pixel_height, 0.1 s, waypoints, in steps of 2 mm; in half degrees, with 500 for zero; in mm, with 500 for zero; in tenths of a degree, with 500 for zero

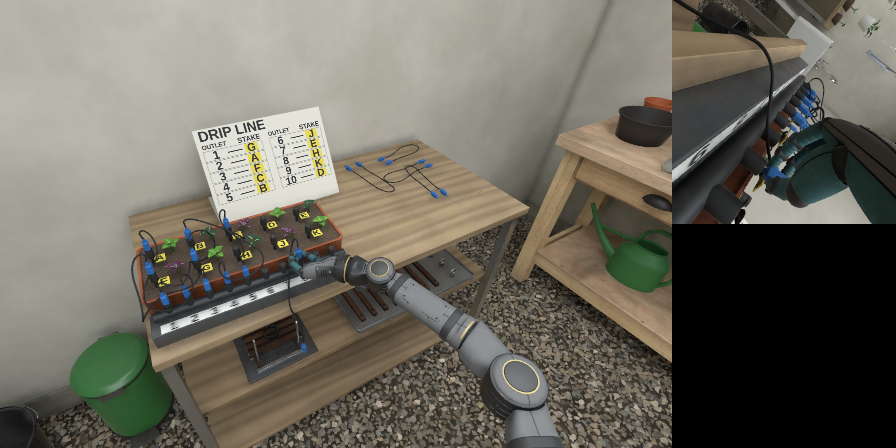R -87 613 635, -52 14 84, -85 0 -53, 7, tips 11 29 104, 20 48 104, 3 49 105. Base. Camera 1544, 0 63 78, 100 0 0

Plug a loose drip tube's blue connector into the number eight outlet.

R300257461499500499493t509527487i496483492m501490496 B499500500
